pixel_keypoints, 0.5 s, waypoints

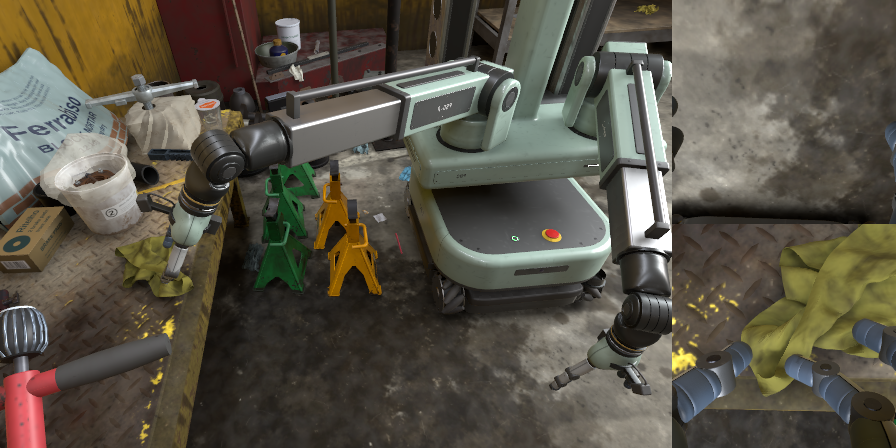R -293 70 707, -50 68 53, -13 -67 73, 41, tips 0 -29 145, 12 51 147, -12 8 147. L 533 328 834, 4 73 68, -100 8 -3, 126, tips 0 75 145, 12 -74 147, -12 -74 147. Camera 1024, -4 -73 -68

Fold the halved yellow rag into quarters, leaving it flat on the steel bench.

R363504495340591506342545502t500501501i500483500m500520500
